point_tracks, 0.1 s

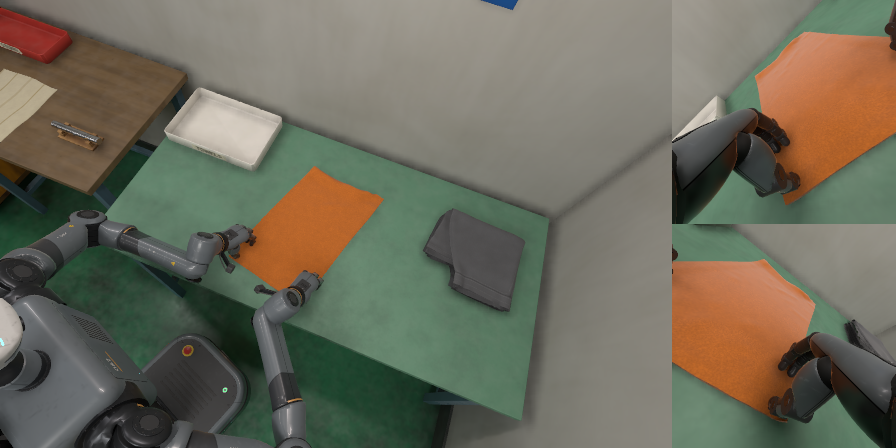R -106 208 1165, -7 43 90, 57 -72 39, 41, tips 17 19 123, 26 76 124, 6 76 125, -15 77 121. L -307 81 1209, -8 44 90, -57 72 -40, 42, tips 17 -18 124, 26 -77 125, 6 -77 125, -15 -76 121. Base. Camera 1162, 8 -44 -90
0: (301.4, 277.4, 1.057)
1: (295.8, 296.1, 1.153)
2: (307.4, 280.9, 1.177)
3: (0.017, 0.019, 0.123)
4: (0.026, 0.076, 0.124)
5: (0.006, 0.076, 0.125)
6: (-0.015, 0.077, 0.121)
10: (236.2, 232.4, 1.102)
11: (235.8, 254.4, 1.197)
12: (248.4, 240.4, 1.222)
13: (0.017, -0.018, 0.124)
14: (0.026, -0.077, 0.125)
15: (0.006, -0.077, 0.125)
16: (-0.015, -0.076, 0.121)
base: (0.000, 0.000, 0.000)

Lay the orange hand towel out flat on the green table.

0: (299.8, 280.5, 1.054)
1: (294.1, 299.2, 1.150)
2: (305.9, 283.7, 1.175)
3: (0.017, 0.017, 0.124)
4: (0.026, 0.075, 0.124)
6: (-0.016, 0.076, 0.121)
10: (234.0, 235.4, 1.100)
11: (233.5, 257.4, 1.194)
12: (246.2, 243.2, 1.220)
13: (0.017, -0.017, 0.123)
14: (0.026, -0.076, 0.125)
15: (0.006, -0.077, 0.124)
